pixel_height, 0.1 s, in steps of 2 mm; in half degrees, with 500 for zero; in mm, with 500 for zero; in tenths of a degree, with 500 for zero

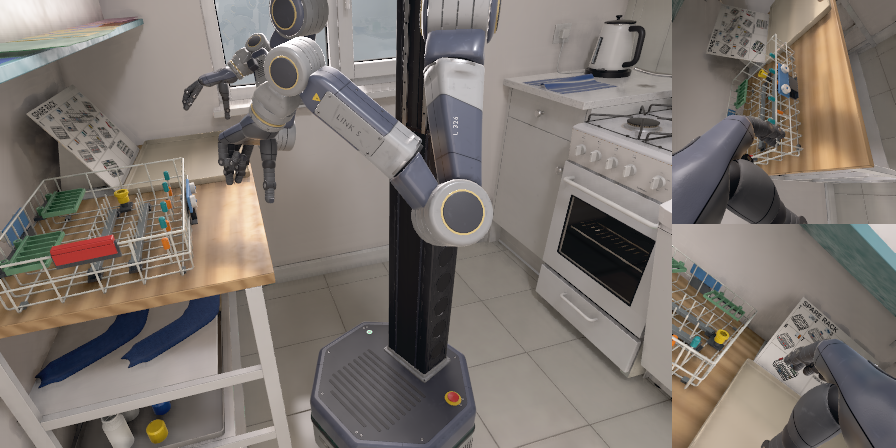R -398 296 1220, -35 93 -12, -88 -37 -29, 96, tips 15 -12 123, 21 105 124, 4 106 126, -12 107 122, -27 101 104. L -167 296 662, -19 97 -17, 67 0 -74, 96, tips 15 12 123, 24 -106 124, 6 -106 125, -10 -40 66, -21 -39 60. Base. Camera 1328, -3 50 87, 100 6 0

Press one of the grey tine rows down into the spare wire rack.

done
